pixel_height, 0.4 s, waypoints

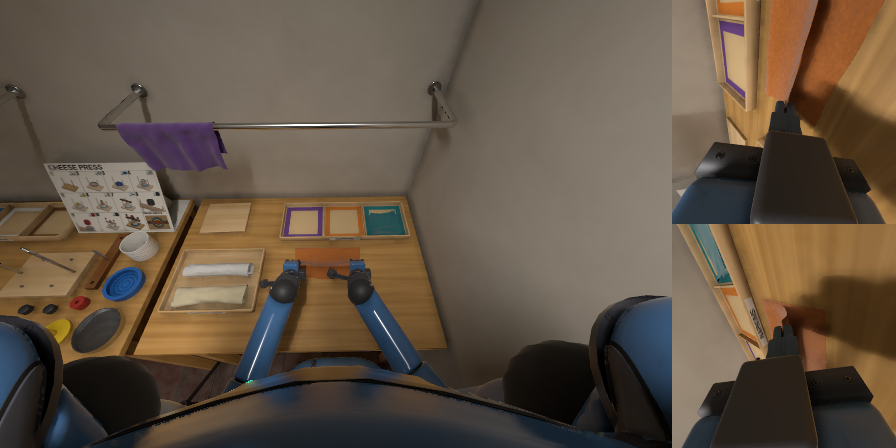R 71 784 386, 0 69 72, 0 72 -69, 2. L -148 782 383, 0 69 72, 0 72 -69, 2. Base. Camera 832, 0 80 59, 100 0 0

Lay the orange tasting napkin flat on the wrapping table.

R354272026498500500498 L297272027498501500499 B500500500
